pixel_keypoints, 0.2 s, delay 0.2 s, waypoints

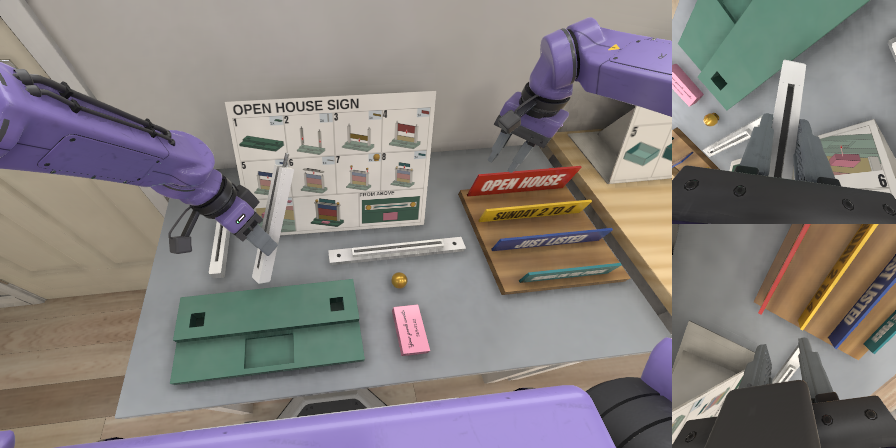R 345 -132 621, 0 56 83, 74 56 -38, 32. L -137 36 575, 39 56 73, -68 -35 64, 25. Base. Head -6 56. Camera 1384, 0 -56 -83

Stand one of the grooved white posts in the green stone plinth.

R699326499653392501680413497 L406490470453524469460541476 B500500500 E502499
